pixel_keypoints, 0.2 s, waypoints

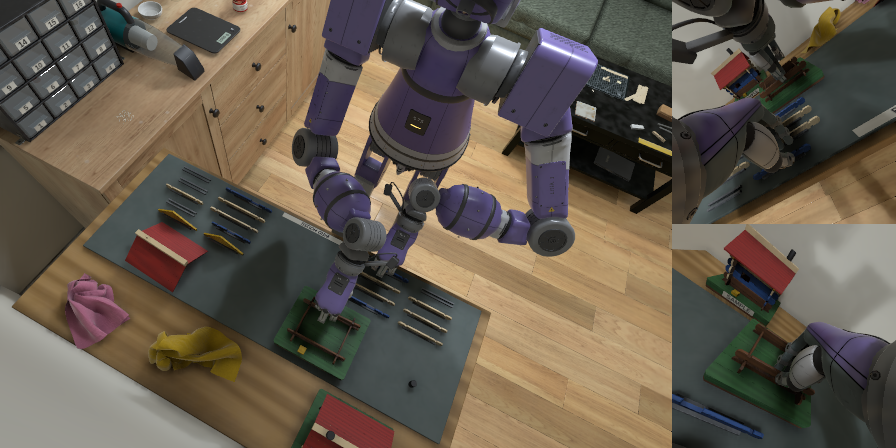R -11 206 917, -18 53 83, -46 70 -55, 0, tips 14 39 124, 24 53 125, 6 55 125, -10 43 56. L 117 103 1011, -14 51 85, 44 -73 52, 13, tips 15 -33 124, 24 -61 126, 6 -61 125, -10 -41 66. Base. Camera 970, 11 -46 -88

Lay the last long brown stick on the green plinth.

R504600501497622503491636499t502512496i498493497m500495497r500500500 L556525500545552498542563502t500499500i500500500m500500500r500500499
